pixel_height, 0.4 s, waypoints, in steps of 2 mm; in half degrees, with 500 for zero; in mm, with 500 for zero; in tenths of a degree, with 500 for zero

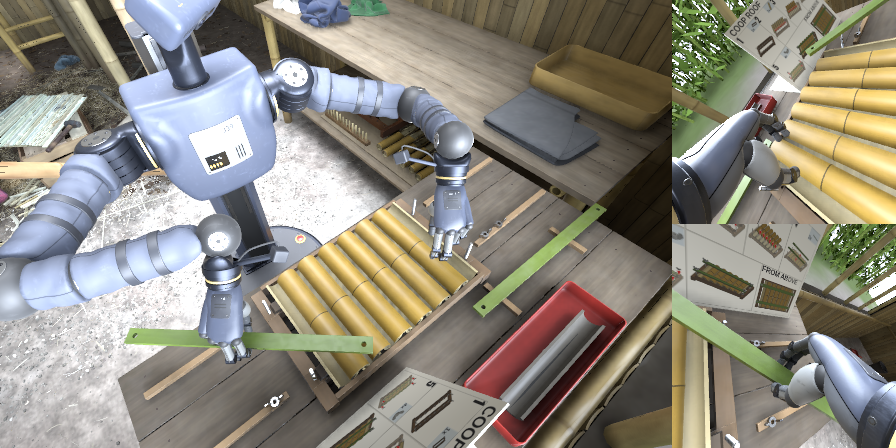R -219 650 238, -1 100 0, -5 0 -100, 25, tips 15 27 124, 23 67 125, 7 66 125, -10 42 56, -22 42 51. L 174 644 443, -6 100 -3, 1 3 100, 50, tips 15 -14 124, 24 -79 125, 6 -79 125, -10 -40 64, -22 -40 57. Base. Camera 1552, -5 79 62, 100 7 0

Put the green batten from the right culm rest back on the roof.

R306316455500465499485t502521493i499490497m499488496r500500501l500500500 L477227452501441507501t500499500i500501500m500500500r500500502l500500501 B500500500
